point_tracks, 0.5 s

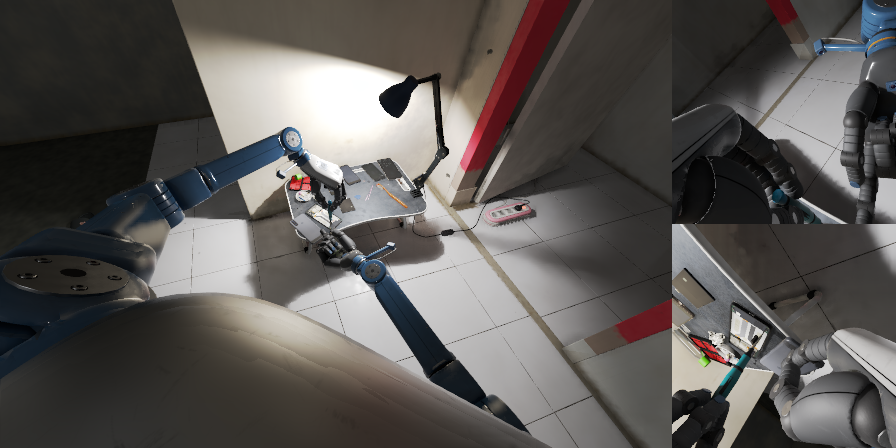R -44 8 977, -62 -77 16, -25 39 89, 0, tips 46 111 135, 41 156 173, 7 57 91, -14 54 83, -31 53 78. L -27 -73 1016, 5 66 75, -99 -8 14, 5, tips 21 -54 176, 34 -80 178, 8 -80 177, -14 -61 79, -32 -60 72. Camera 1115, 0 -65 -76
0: (343.7, 251.3, 0.958)
1: (323.5, 224.2, 0.968)
2: (322.3, 226.3, 0.986)
3: (0.046, 0.111, 0.135)
4: (0.041, 0.156, 0.173)
5: (0.007, 0.057, 0.091)
6: (-0.014, 0.054, 0.083)
7: (-0.031, 0.053, 0.078)
10: (325.4, 178.5, 0.927)
11: (324.5, 203.4, 1.018)
12: (331.1, 203.9, 1.014)
13: (0.021, -0.054, 0.176)
14: (0.034, -0.080, 0.178)
15: (0.008, -0.080, 0.177)
16: (-0.014, -0.061, 0.079)
17: (-0.032, -0.060, 0.072)

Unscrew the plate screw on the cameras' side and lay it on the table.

0: (343.6, 251.4, 0.957)
1: (323.4, 224.2, 0.967)
2: (322.2, 226.3, 0.985)
3: (0.046, 0.112, 0.135)
4: (0.041, 0.156, 0.172)
5: (0.007, 0.057, 0.090)
7: (-0.031, 0.053, 0.077)
10: (325.2, 177.8, 0.924)
11: (324.9, 202.9, 1.015)
12: (330.2, 203.3, 1.012)
13: (0.022, -0.069, 0.172)
14: (0.032, -0.073, 0.175)
15: (0.008, -0.073, 0.174)
17: (-0.031, -0.060, 0.072)
